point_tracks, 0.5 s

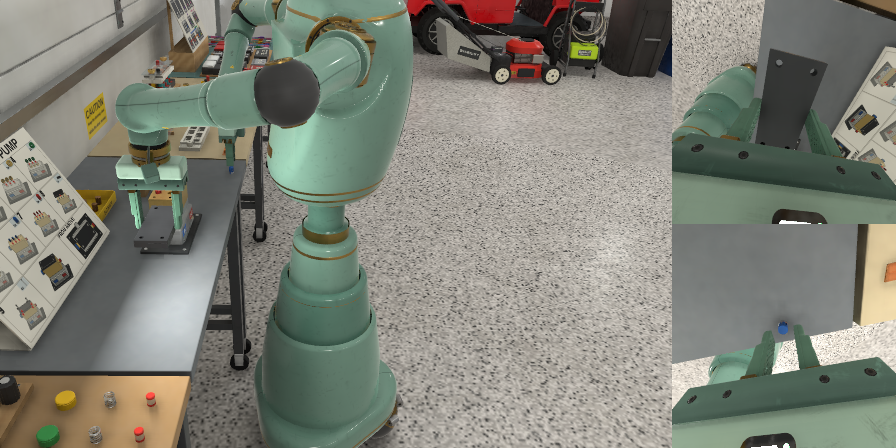R -313 -192 1697, -4 87 49, -3 -49 87, 27. L -323 -5 1038, -4 87 49, -100 -2 -6, 58. Base. Camera 1567, 4 -87 -49
0: (227.8, 119.8, 1.639)
1: (228.9, 161.6, 1.677)
2: (230.9, 155.4, 1.718)
10: (150.4, 159.0, 0.980)
11: (136.3, 219.6, 1.036)
12: (179.7, 220.3, 1.041)
base: (0.000, 0.000, 0.000)

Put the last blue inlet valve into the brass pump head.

0: (227.5, 122.2, 1.641)
1: (228.7, 163.7, 1.680)
2: (230.5, 157.8, 1.719)
10: (150.4, 158.6, 0.980)
11: (143.2, 219.4, 1.036)
12: (172.6, 219.9, 1.040)
